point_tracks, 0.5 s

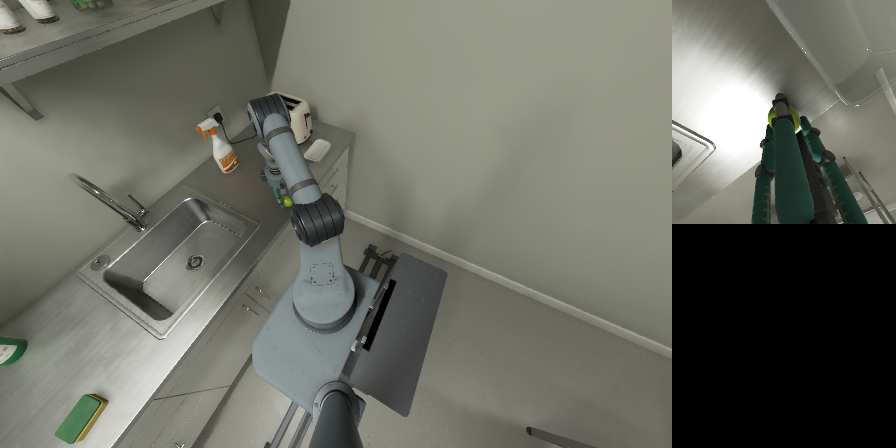R -230 -108 1042, 0 54 84, 49 -73 47, 49. Base. Camera 847, 0 -54 -84
0: (280.3, 181.9, 0.941)
1: (281.1, 204.9, 1.026)
2: (289.9, 194.7, 1.058)
base: (0.000, 0.000, 0.000)

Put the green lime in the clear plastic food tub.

0: (279.3, 178.8, 0.924)
1: (280.9, 201.5, 1.012)
2: (288.5, 192.7, 1.040)
